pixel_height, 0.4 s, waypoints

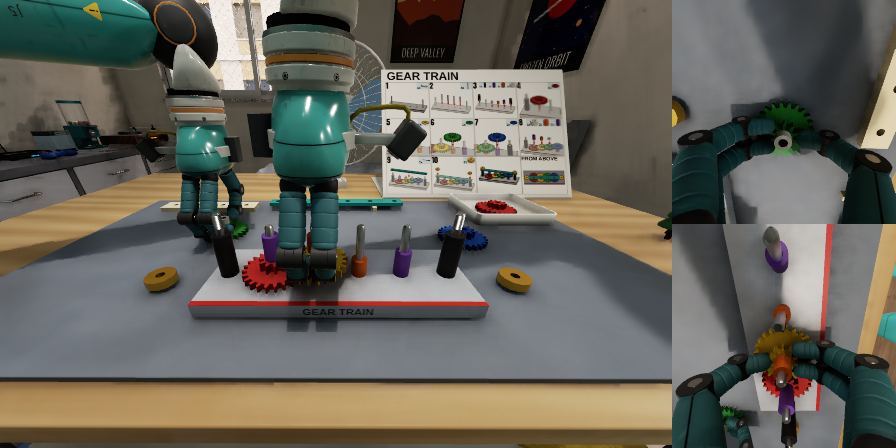R -20 131 189, -2 100 4, -1 4 -100, 20, tips 0 -21 130, 12 16 130, -12 16 131. L -167 156 304, 0 100 0, 1 0 100, 19, tips 0 20 129, 12 -16 130, -12 -16 130. Base. Head 0 26. Camera 169, 0 44 90, 100 0 0

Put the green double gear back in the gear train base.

R316259038500500500513t500492500i500508500m500508500 L226229012500500500486t500498499i500502499m500502499 B500500500 E501500
